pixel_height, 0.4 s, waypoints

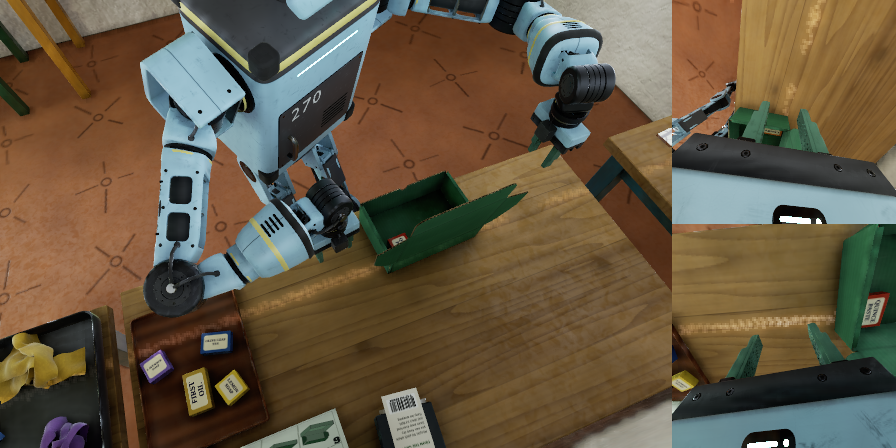R -32 872 409, 1 100 0, 87 -1 49, 65. L 449 770 597, 0 100 0, 39 0 -92, 40. Base. Camera 999, -3 88 48, 100 3 0

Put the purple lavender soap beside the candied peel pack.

R285294119500495501503 L540153229 B500500500
